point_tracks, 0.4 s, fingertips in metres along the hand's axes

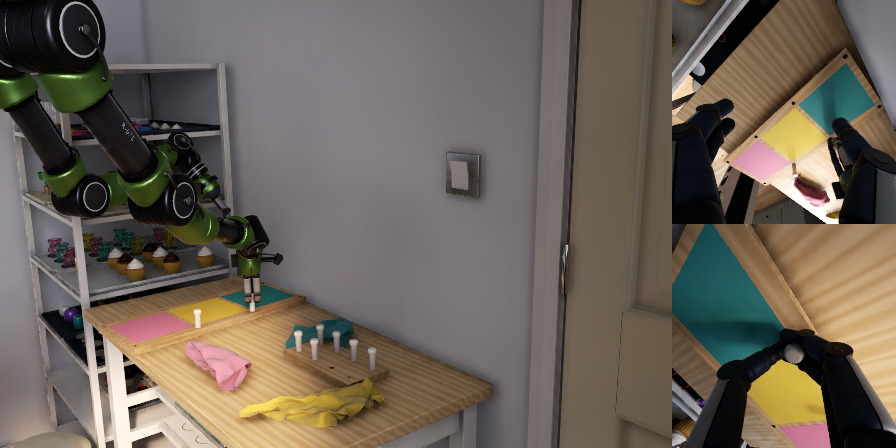R -221 194 1746, -1 89 46, 21 45 -87, 0, tips 0 0 142, 12 4 144, -12 2 143. L -366 11 1875, 3 98 21, 99 0 -14, 109, tips 0 64 146, 12 -62 147, -12 -63 147. Base. Camera 1383, -3 -98 -21
0: (248.5, 257.2, 1.691)
1: (250.4, 294.8, 1.754)
2: (251.1, 298.9, 1.737)
3 thumb: (0.000, 0.000, 0.142)
4 index: (0.012, 0.004, 0.144)
5 middle: (-0.012, 0.002, 0.143)
10: (202.4, 184.8, 1.849)
11: (227.6, 226.9, 1.866)
12: (183.5, 226.8, 1.884)
13 thumb: (0.000, 0.064, 0.146)
14 index: (0.012, -0.062, 0.147)
15 middle: (-0.012, -0.063, 0.147)
base: (0.000, 0.000, 0.000)

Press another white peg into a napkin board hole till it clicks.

0: (248.1, 257.9, 1.689)
1: (249.9, 295.4, 1.753)
2: (250.7, 299.6, 1.736)
3 thumb: (0.000, 0.009, 0.137)
4 index: (0.012, -0.003, 0.140)
5 middle: (-0.012, -0.003, 0.141)
10: (202.6, 184.8, 1.850)
11: (227.7, 227.0, 1.866)
12: (183.6, 226.8, 1.884)
14 index: (0.012, -0.063, 0.147)
15 middle: (-0.012, -0.063, 0.146)
